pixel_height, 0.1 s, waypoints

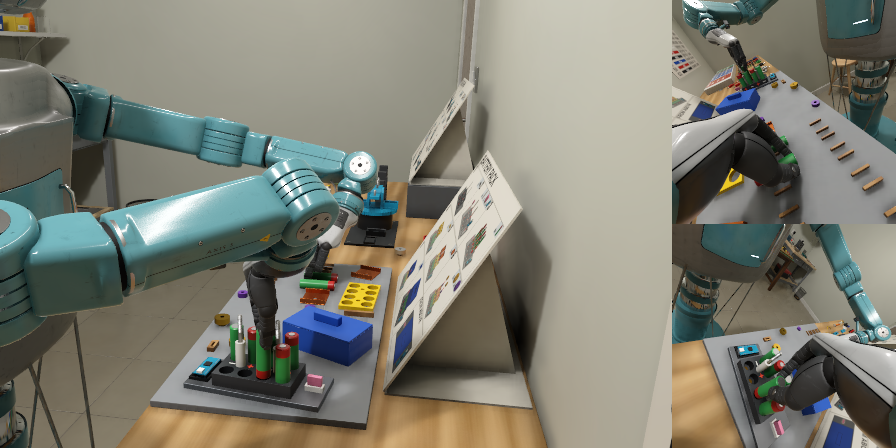R -82 345 683, 0 100 1, -30 -1 95, 5, tips 16 33 124, 16 61 125, 7 46 63. L -41 416 1072, -34 94 5, 14 0 99, 6, tips 15 -32 125, 16 -59 126, 7 -45 63. Camera 442, 1 28 96, 100 -2 0

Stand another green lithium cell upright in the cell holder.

R263335092499500501495t502513496i502489496m500499501 L309273024500500500494t501486496i502513495m500500500
